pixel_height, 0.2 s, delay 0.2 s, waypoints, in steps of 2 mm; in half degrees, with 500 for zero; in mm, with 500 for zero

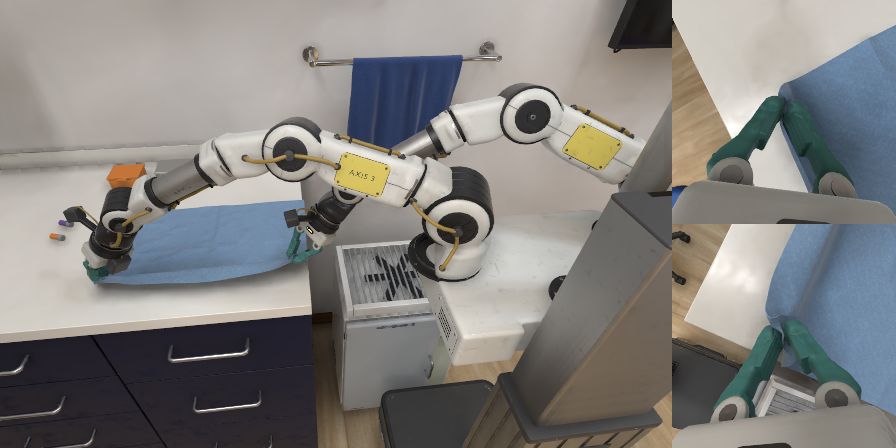R -78 567 579, -57 81 -15, -68 -36 64, 2. L -463 569 529, -56 83 4, 52 31 80, 2. Camera 1523, 1 64 77, 100 -1 0

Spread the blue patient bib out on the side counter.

R297261473500500500502 L098278472500500500504
